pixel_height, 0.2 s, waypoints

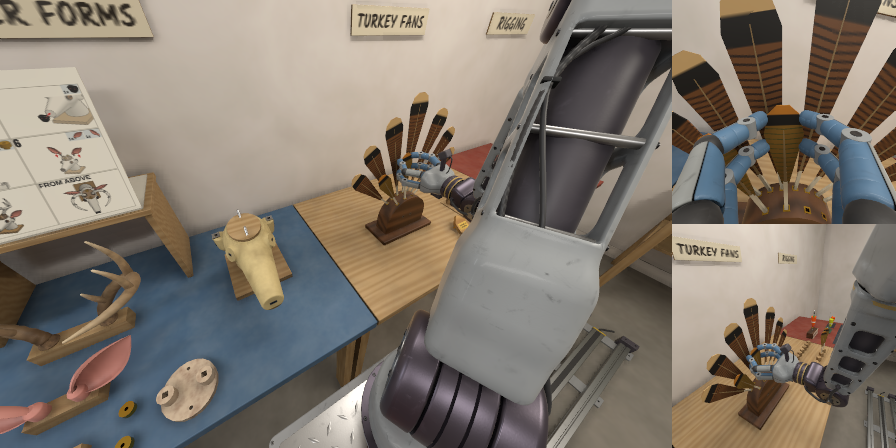R 219 307 638, -49 3 87, 85 -19 48, 34, tips 19 -25 146, 18 25 146, -18 25 146, -18 -25 146. Base. Camera 590, 0 65 76, 100 0 0

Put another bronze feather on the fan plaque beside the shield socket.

R407165276500500500485t500506498i500490498m500491498r500510497 B500500500
